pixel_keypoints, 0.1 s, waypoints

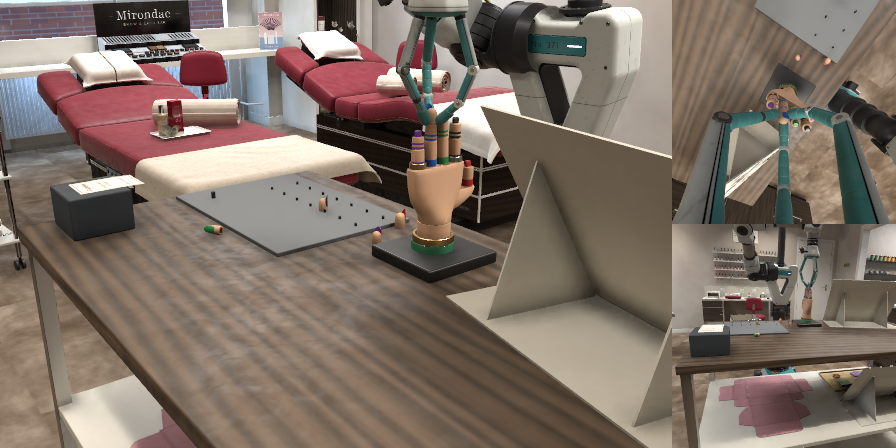R 142 -156 1042, 0 94 33, 82 -19 54, 10, tips 0 -12 197, 10 5 197, -9 4 197. Base. Camera 1285, -2 -94 -33

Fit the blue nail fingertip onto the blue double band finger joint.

R598221502590348505600345500t501510497i485489493m511495496 B500500500
